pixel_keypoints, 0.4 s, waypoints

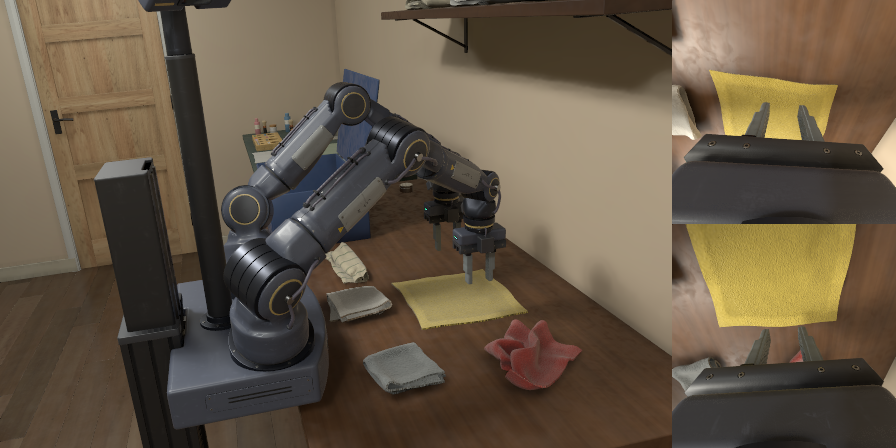R 334 123 1394, 8 94 34, 98 -14 17, 40. L 297 54 1594, 7 94 33, 98 -14 17, 40. Base. Camera 711, -8 -94 -33

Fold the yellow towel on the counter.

R631549511620622511643616511 L599505508609564508591569508 B500500500
